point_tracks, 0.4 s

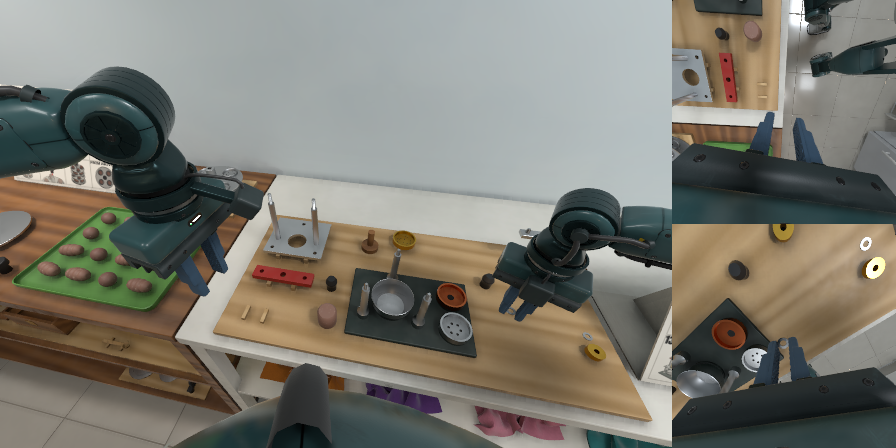R 308 149 483, 0 74 67, 81 39 -44, 15. L -167 67 364, 0 73 69, -36 64 -68, 28. Base. Camera 538, 0 -73 -68
0: (546.9, 263.9, 0.403)
1: (501.3, 303.3, 0.491)
2: (522.9, 313.6, 0.476)
10: (170.1, 202.9, 0.281)
11: (195.1, 288.6, 0.347)
12: (219.5, 260.8, 0.380)
base: (0.000, 0.000, 0.000)

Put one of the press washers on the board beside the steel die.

0: (530.1, 286.2, 0.440)
1: (491.4, 319.6, 0.527)
2: (509.5, 328.8, 0.513)
10: (170.2, 202.9, 0.281)
11: (195.1, 288.7, 0.347)
12: (219.5, 260.8, 0.380)
